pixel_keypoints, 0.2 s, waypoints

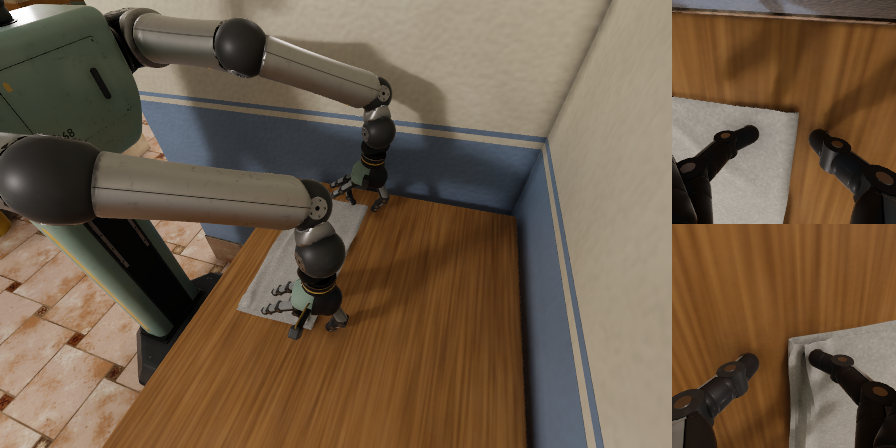R -41 199 664, -7 66 74, -94 -29 17, 42, tips 0 -31 145, 23 102 129, 0 29 146, -23 102 129. L 78 -58 905, -8 65 75, 94 31 -16, 42, tips 0 31 145, 23 -103 129, 0 -29 147, -23 -98 133. Camera 641, -6 -69 -72

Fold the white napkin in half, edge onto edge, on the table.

R482597498495650497464634499t500500500i500500500m500500500r500500500 L533419500539474499515462501t500500500i500500500m500500500r500496496
